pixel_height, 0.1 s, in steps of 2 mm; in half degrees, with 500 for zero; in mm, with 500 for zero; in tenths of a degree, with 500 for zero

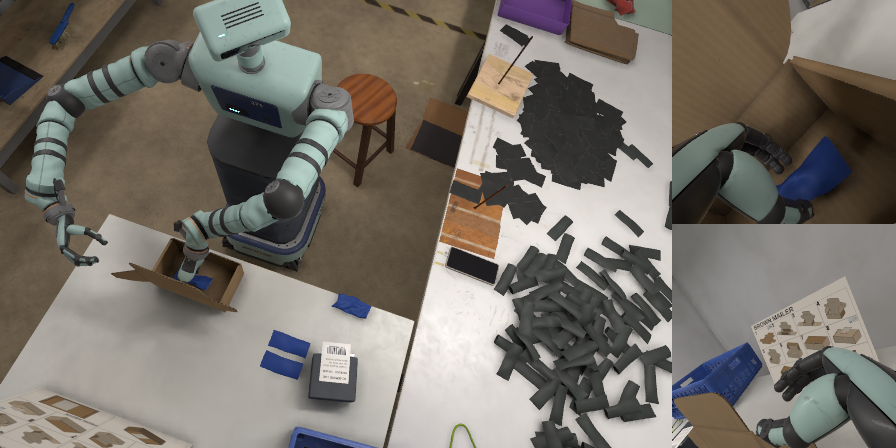R -472 994 360, 93 24 -26, -27 1 -96, 31, tips 13 17 104, 18 61 105, 4 61 105. L -301 1222 363, 0 100 0, 34 0 94, 39, tips 12 -13 104, 18 -65 105, 3 -65 105. Base. Camera 1992, 9 91 41, 100 -10 0

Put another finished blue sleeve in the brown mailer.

R097249499500500500500t500501500i500500500m500500500 L190275402500500500501t500500500i500500500m500500500 B500500500
